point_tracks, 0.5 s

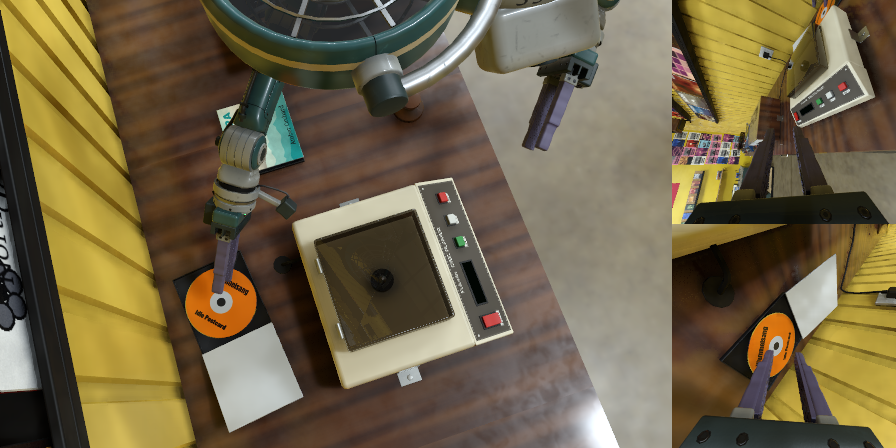R -184 90 995, -21 88 42, -18 39 -90, 30. L 294 -121 899, -35 94 6, -22 -14 97, 26. Camera 1034, 0 -27 -96
0: (231.8, 212.9, 0.944)
1: (226.8, 271.5, 1.018)
2: (216.2, 286.1, 0.972)
10: (566.1, 62.3, 0.891)
11: (527.6, 140.1, 0.921)
12: (544.4, 140.5, 0.876)

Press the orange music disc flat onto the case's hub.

0: (230.6, 223.6, 0.954)
1: (225.7, 280.8, 1.027)
2: (215.1, 295.7, 0.982)
